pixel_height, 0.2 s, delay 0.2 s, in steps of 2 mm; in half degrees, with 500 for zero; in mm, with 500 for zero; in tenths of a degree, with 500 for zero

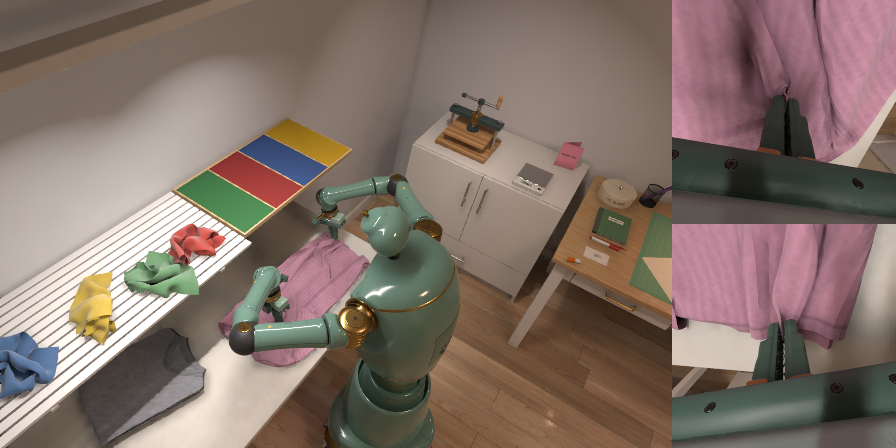R 109 1486 1422, 21 97 -13, -83 25 50, 4. L -94 1473 976, 19 97 -14, 74 -24 -63, 3. Base. Camera 2302, 5 70 71, 100 -8 0

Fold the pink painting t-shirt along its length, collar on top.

R333233408503500505501 L278320413500500500497 B500500500
